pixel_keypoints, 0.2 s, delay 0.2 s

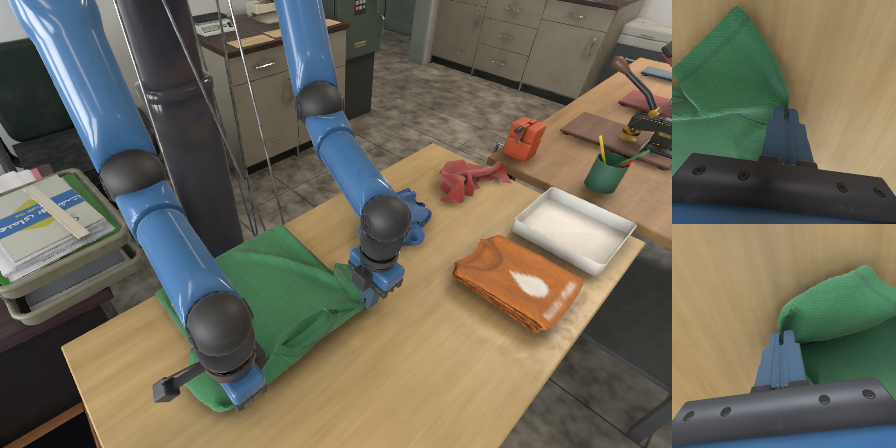R -152 277 623, -6 71 71, -66 -56 50, 3. L 67 149 769, -5 71 70, 66 55 -51, 3. Base. Camera 650, 0 -75 -66

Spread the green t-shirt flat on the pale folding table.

R401716495410766505405753499 L544561497536618505530610500 B500500500
